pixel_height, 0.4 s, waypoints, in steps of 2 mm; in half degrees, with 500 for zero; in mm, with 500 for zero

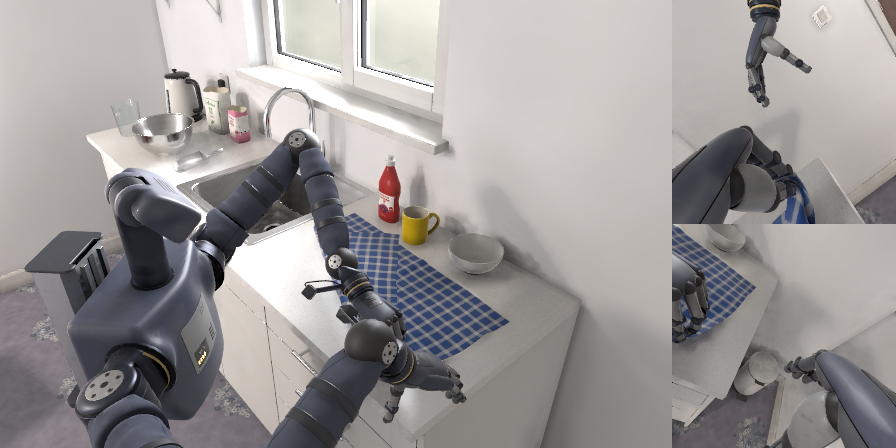R 118 718 593, 0 100 0, 88 0 48, 96, tips 15 -12 123, 21 106 124, 4 106 125, -13 107 122, -28 104 102. L 79 797 770, 25 88 -40, -47 47 75, 0, tips 14 -41 125, 22 -49 125, 4 -49 126, -12 -47 122, -27 -49 109. Camera 1789, -1 52 85, 100 3 0

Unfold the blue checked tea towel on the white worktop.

R417401536 L379369485500500500500t506464481i496520491m501510495r500500500l500499500
